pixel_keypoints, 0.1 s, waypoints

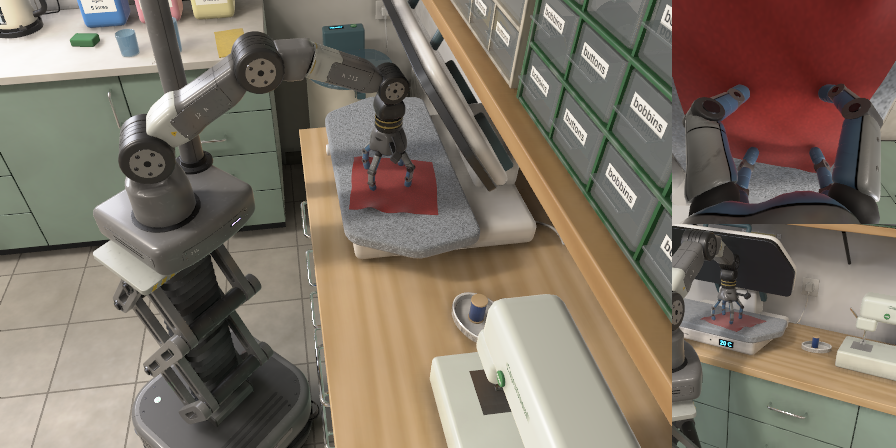R 118 -116 1299, 4 74 68, -78 -40 48, 97, tips 0 -55 123, 55 0 123, 0 56 123, -55 0 123. Camera 897, -3 -74 -67

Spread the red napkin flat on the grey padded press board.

R551358501572439499529410502t500501500i500500500m500499500r500500500
